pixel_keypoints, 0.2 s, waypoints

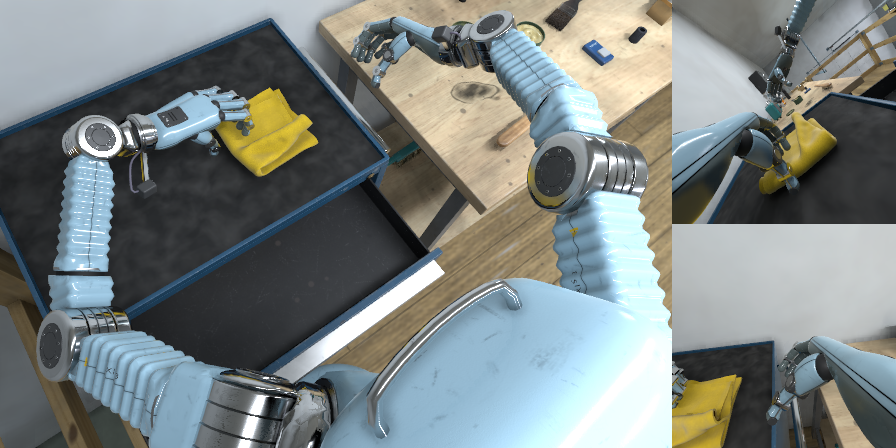R 63 -305 824, -65 59 48, -36 -79 49, 70, tips 16 46 128, 25 132 127, 7 132 128, -11 133 123, -28 136 106. L -210 -164 824, 10 25 96, -78 63 -8, 54, tips 16 -54 128, 25 -124 127, 7 -124 127, -11 -125 122, -28 -128 106. Camera 1709, 9 -40 -91

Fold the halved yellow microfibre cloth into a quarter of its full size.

R577187500542286498523242502t500500500i500500500m500500500r500500500l500500500 L372303497384367498406342497t500491499i500508500m500507500r500510500l500510500
